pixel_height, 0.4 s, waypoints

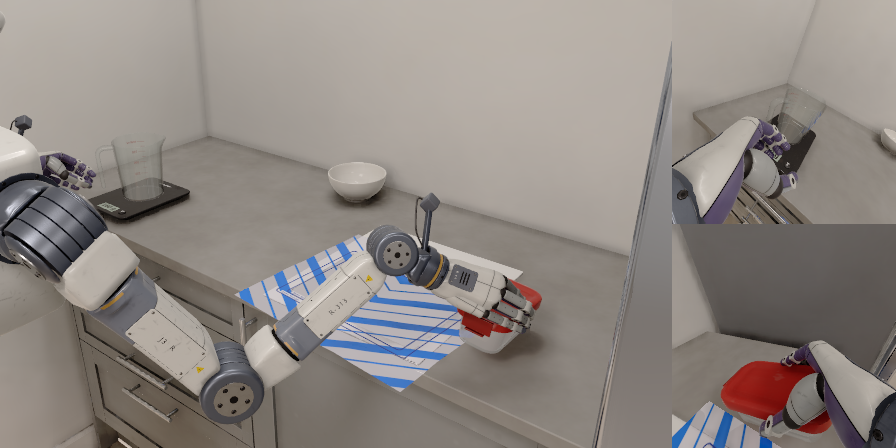R 264 617 982, 48 75 45, 79 -16 -59, 89, tips 16 -10 123, 22 90 128, 3 99 126, -12 101 122, -28 104 102. L -572 587 1473, 80 57 16, 20 0 -98, 34, tips 15 -22 124, 21 -71 126, 4 -72 125, -13 -72 122, -28 -73 109. Base. Camera 714, 0 43 90, 100 1 0

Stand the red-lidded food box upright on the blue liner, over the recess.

R488297099500500498485t495518503i499503499m501488500r500500500l502499500 L087178127500500500501t500500500i500500500m500500500l500500500
